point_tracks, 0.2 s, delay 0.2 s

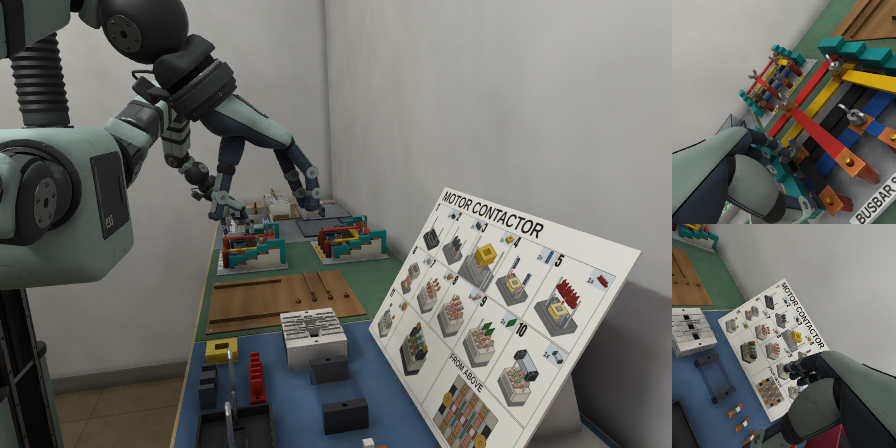R -78 -20 486, 3 97 23, 89 -14 44, 81, tips 13 -10 103, 18 89 104, 3 90 105, -11 90 102. L -302 18 1369, 5 97 22, -98 9 -17, 33, tips 13 -9 105, 17 -72 105, 6 -37 63, -8 -34 56. Base. Camera 394, -4 -97 -23
0: (253.6, 87.8, 0.458)
1: (214.7, 210.2, 0.464)
2: (305.0, 199.1, 0.508)
3: (0.013, -0.010, 0.103)
4: (0.018, 0.089, 0.104)
5: (0.003, 0.090, 0.105)
6: (-0.011, 0.090, 0.102)
10: (231.3, 189.6, 1.343)
11: (226.2, 229.7, 1.365)
12: (244.1, 228.2, 1.374)
13: (0.013, -0.009, 0.105)
14: (0.017, -0.072, 0.105)
15: (0.006, -0.037, 0.063)
16: (-0.008, -0.034, 0.056)
base: (0.000, 0.000, 0.000)

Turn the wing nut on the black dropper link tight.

0: (254.2, 87.8, 0.460)
1: (215.5, 209.5, 0.466)
2: (305.3, 198.7, 0.510)
10: (241.0, 190.2, 1.336)
11: (236.1, 230.3, 1.360)
12: (252.8, 228.9, 1.369)
14: (0.011, -0.066, 0.105)
16: (-0.008, -0.034, 0.055)
base: (0.000, 0.000, 0.001)
